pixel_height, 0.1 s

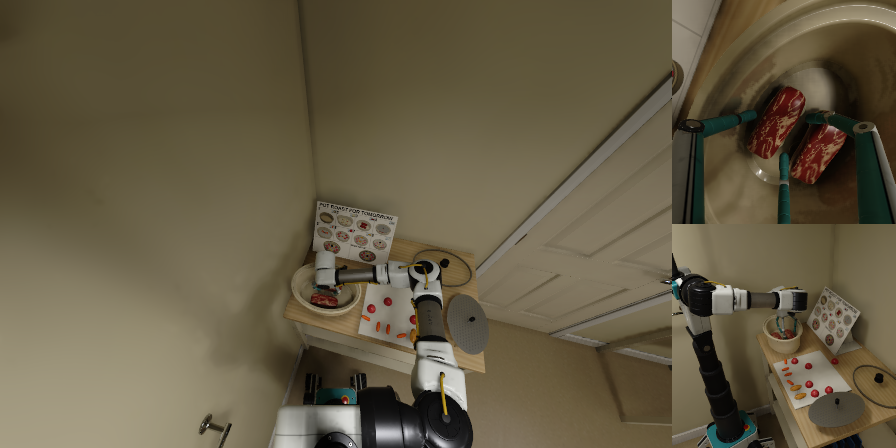R -40 1128 480, 1 100 8, -24 8 -97, 80, tips 0 -54 199, 37 22 199, -37 21 199. Base. Camera 1196, 0 79 61, 100 0 0

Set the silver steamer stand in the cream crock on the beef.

R331282121500502500502t500503501i502501501m497502501 B500500500
